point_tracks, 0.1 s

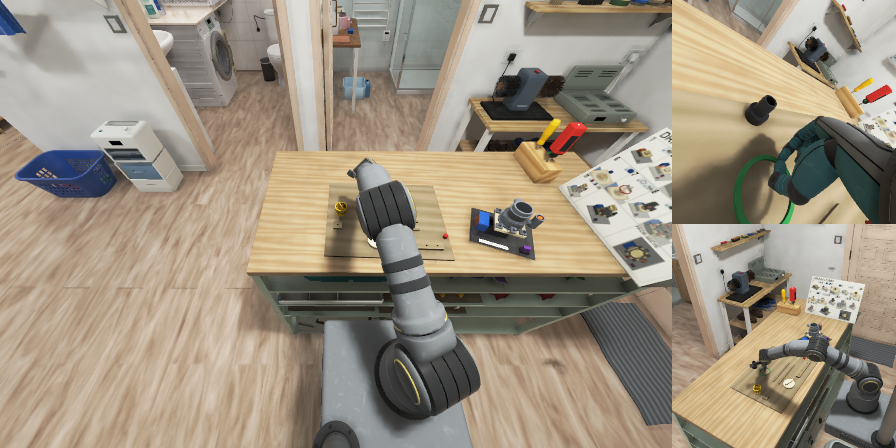R 165 -97 877, 0 60 80, 79 -49 37, 0, tips 15 30 90, 16 44 92, 5 38 54. Base. Head 0 53. Camera 675, 0 -60 -80
0: (384.7, 172.0, 0.782)
1: (377.3, 198.2, 0.873)
2: (381.2, 195.8, 0.881)
3: (0.015, 0.030, 0.090)
4: (0.016, 0.044, 0.092)
5: (0.005, 0.038, 0.054)
base: (0.000, 0.000, 0.000)
head: (-0.001, 0.924)

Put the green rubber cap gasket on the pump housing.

0: (385.1, 169.2, 0.772)
1: (377.6, 196.0, 0.864)
2: (381.5, 193.6, 0.872)
3: (0.015, 0.034, 0.089)
4: (0.017, 0.040, 0.089)
head: (0.001, 0.924)
